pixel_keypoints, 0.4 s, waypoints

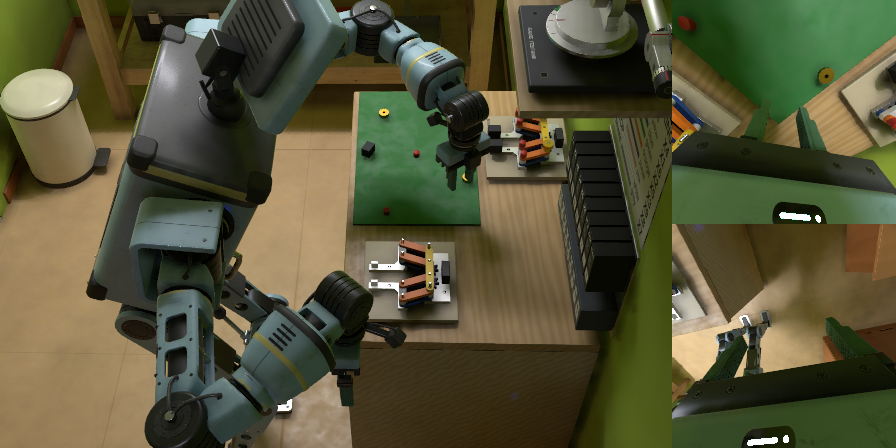R 22 251 1543, 5 64 76, -5 77 -64, 110. L 278 -98 1995, 5 64 76, 85 -42 30, 37. Base. Camera 1563, -5 -64 -76

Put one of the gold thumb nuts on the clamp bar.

R509658500 L634357535639403535622423532 B500500500
